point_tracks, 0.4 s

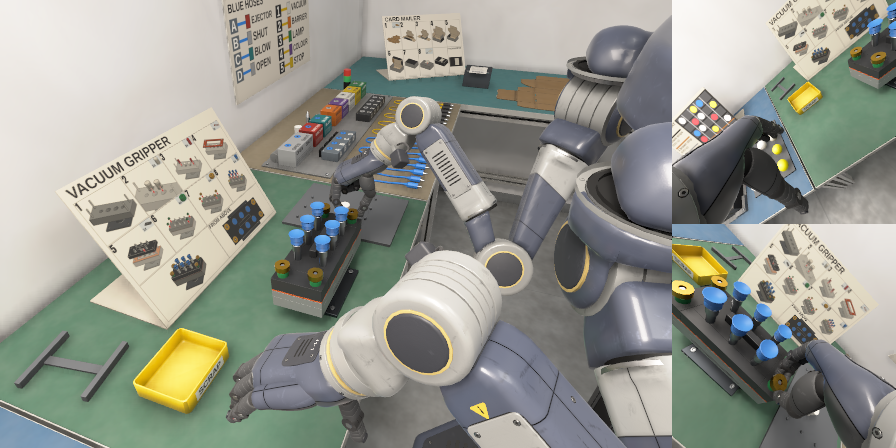R 32 -26 874, -1 82 58, -99 -9 12, 15, tips 13 30 124, 24 61 125, 9 58 125, -10 43 56, -22 42 51. L -32 194 440, 0 82 57, 92 23 -32, 96, tips 15 12 123, 21 -106 124, 4 -106 125, -13 -107 122, -28 -104 102. Base. Camera 1411, 0 -82 -57
0: (352.4, 157.9, 0.805)
1: (358.9, 211.0, 0.872)
2: (342.3, 209.6, 0.876)
3: (0.013, 0.030, 0.124)
4: (0.024, 0.061, 0.125)
5: (0.009, 0.058, 0.125)
6: (-0.010, 0.043, 0.056)
7: (-0.022, 0.042, 0.051)
10: (298.7, 331.7, 0.371)
11: (356.3, 430.1, 0.421)
12: (256.7, 389.0, 0.459)
13: (0.015, 0.012, 0.123)
14: (0.021, -0.106, 0.124)
15: (0.004, -0.106, 0.125)
16: (-0.013, -0.107, 0.122)
17: (-0.028, -0.104, 0.102)
base: (0.000, 0.000, 0.000)

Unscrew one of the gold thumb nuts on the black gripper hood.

0: (352.7, 158.2, 0.802)
1: (356.0, 210.4, 0.873)
2: (346.3, 211.4, 0.869)
3: (0.021, 0.075, 0.099)
4: (0.020, 0.037, 0.114)
5: (0.004, 0.038, 0.113)
6: (-0.010, 0.042, 0.056)
7: (-0.022, 0.041, 0.051)
10: (299.0, 332.9, 0.370)
11: (356.7, 431.3, 0.420)
12: (256.9, 390.0, 0.458)
